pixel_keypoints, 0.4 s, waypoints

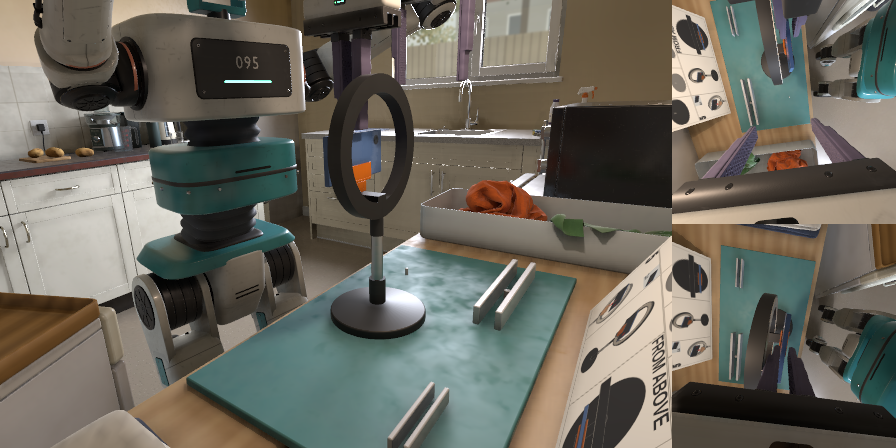R 25 -148 596, 4 96 29, -81 -14 57, 14. L 157 -249 695, 4 96 29, -81 -14 57, 100. Base. Camera 1161, -4 -96 -29

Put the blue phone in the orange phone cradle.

R490184509503320509484321508 L594159500561281500627274500 B500500500
